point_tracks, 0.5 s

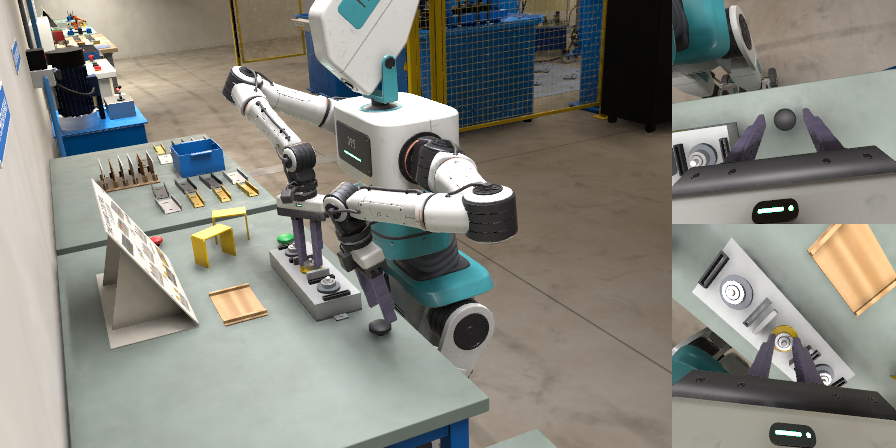R -61 88 1657, 8 93 37, -86 -12 49, 32. L 94 175 1430, 31 84 44, 38 32 -87, 70. Base. Camera 1606, -8 -93 -37
0: (304.6, 213.3, 1.613)
1: (318.7, 261.3, 1.644)
2: (300.5, 258.2, 1.670)
10: (363.4, 260.0, 1.377)
11: (390.1, 316.7, 1.391)
12: (371.3, 298.4, 1.469)
base: (0.000, 0.000, 0.000)

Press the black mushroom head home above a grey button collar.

0: (304.4, 213.4, 1.613)
1: (309.1, 263.4, 1.638)
2: (309.4, 256.2, 1.677)
10: (363.3, 276.7, 1.390)
11: (389.8, 332.6, 1.404)
12: (371.3, 313.6, 1.482)
